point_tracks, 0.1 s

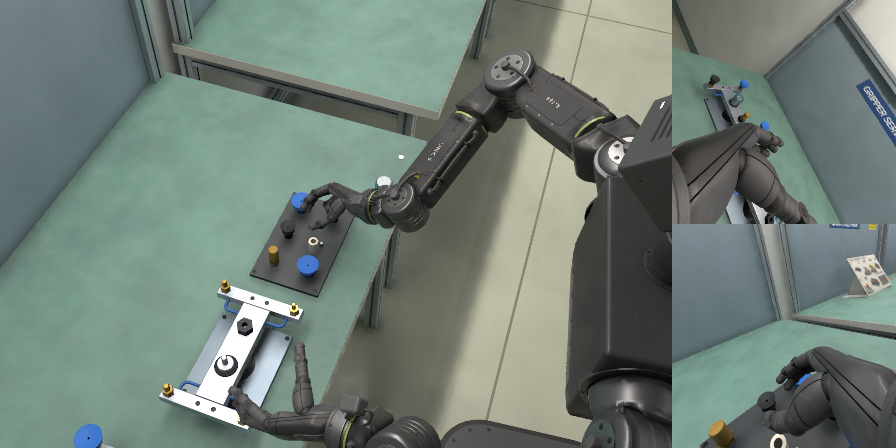R -48 -15 1325, -78 53 35, -26 -77 58, 34, tips 13 16 105, 20 63 106, 5 63 106, -8 34 56, -18 33 50. L -85 186 875, -43 -68 60, 81 -58 -6, 81, tips 13 10 103, 18 -89 104, 3 -89 105, -11 -90 102, -24 -88 86. Base. Camera 1942, 1 -61 -79
0: (359.8, 180.5, 1.284)
1: (313.4, 226.0, 1.310)
2: (306.7, 204.4, 1.341)
3: (0.013, 0.016, 0.105)
4: (0.020, 0.063, 0.106)
5: (0.005, 0.063, 0.106)
6: (-0.008, 0.034, 0.056)
7: (-0.018, 0.033, 0.050)
10: (306.1, 454.6, 0.803)
11: (299.6, 348.4, 0.872)
12: (234.8, 393.6, 0.878)
13: (0.013, 0.010, 0.103)
14: (0.018, -0.089, 0.104)
15: (0.003, -0.089, 0.105)
16: (-0.011, -0.090, 0.102)
17: (-0.024, -0.088, 0.086)
base: (0.000, 0.000, 0.000)

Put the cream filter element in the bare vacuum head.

0: (362.9, 196.2, 1.288)
1: (316.6, 241.4, 1.313)
2: (309.8, 219.6, 1.345)
7: (-0.017, 0.033, 0.050)
10: (306.0, 454.6, 0.803)
11: (299.5, 348.4, 0.872)
12: (234.8, 393.6, 0.878)
